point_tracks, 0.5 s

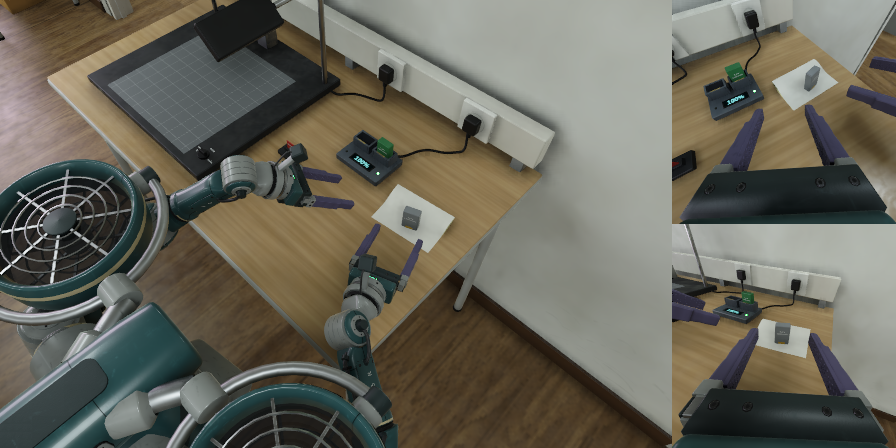R 115 27 910, 42 -62 66, 90 34 -26, 74. L 10 -66 973, 78 8 62, 34 77 -53, 60. Camera 864, -3 -56 -83
0: (372.0, 281.4, 0.831)
1: (372.7, 228.8, 0.923)
2: (419.1, 246.2, 0.898)
10: (290.4, 182.7, 0.899)
11: (347.1, 205.2, 0.952)
12: (333.3, 176.0, 0.994)

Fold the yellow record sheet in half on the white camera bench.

0: (369.3, 284.6, 0.815)
1: (369.5, 230.5, 0.907)
2: (418.1, 248.9, 0.882)
10: (290.4, 182.6, 0.899)
11: (347.2, 205.1, 0.952)
12: (333.3, 175.9, 0.994)
